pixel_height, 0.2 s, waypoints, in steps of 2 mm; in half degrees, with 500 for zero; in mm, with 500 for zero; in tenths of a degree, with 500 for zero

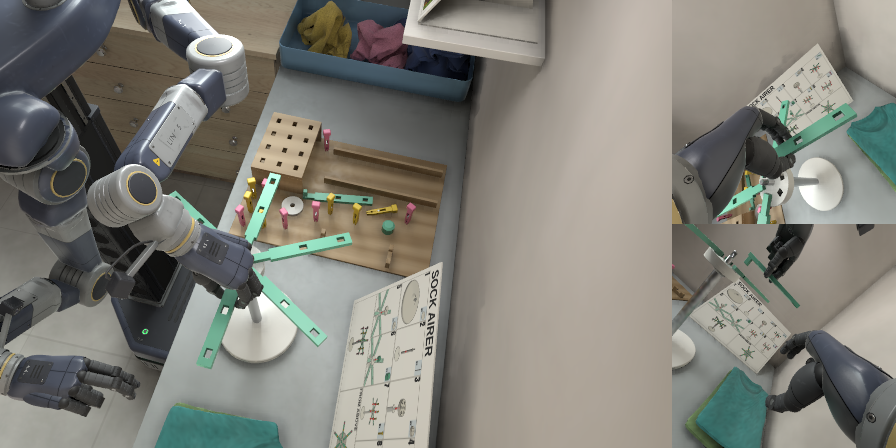R -332 848 187, 56 81 -17, 82 -57 0, 70, tips 15 4 125, 24 89 126, 6 89 125, -10 40 66, -21 39 60. L -141 743 312, -1 100 -2, -97 0 23, 16, tips 15 -31 124, 24 -62 125, 7 -62 125, -10 -42 56, -22 -42 51. Base. Camera 1893, 3 86 51, 100 -3 0

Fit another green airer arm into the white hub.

R112391523500500500501t500500500i500500500m500500500r500500500l500500500 L223299566499500500486t502478492i498511496m499512495r500500500l500500500 B500500500
